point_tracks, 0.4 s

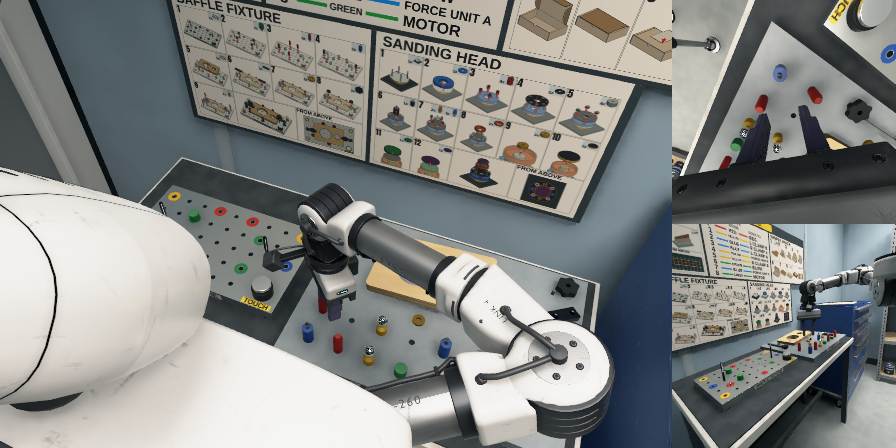R -12 134 920, 0 67 74, -38 -69 62, 36. Base. Camera 887, 0 -67 -74
0: (327.3, 257.9, 0.831)
1: (334.4, 315.2, 0.902)
2: (322.2, 289.5, 0.937)
base: (0.000, 0.000, 0.000)

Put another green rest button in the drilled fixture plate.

0: (381.5, 288.1, 0.800)
1: (384.7, 345.2, 0.871)
2: (370.2, 317.6, 0.906)
